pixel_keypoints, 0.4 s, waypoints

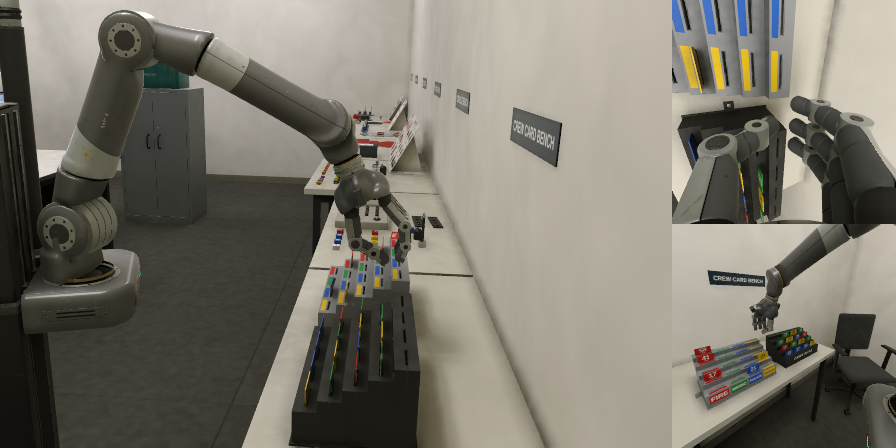R 109 55 1220, 44 88 20, 90 -40 -18, 12, tips 0 -19 176, 30 16 178, 0 17 178, -30 17 178. Base. Camera 567, 2 -97 -26

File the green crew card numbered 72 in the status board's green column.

R516501370535596373555583371t500500500i500501500m500500500r500500500 B500500500
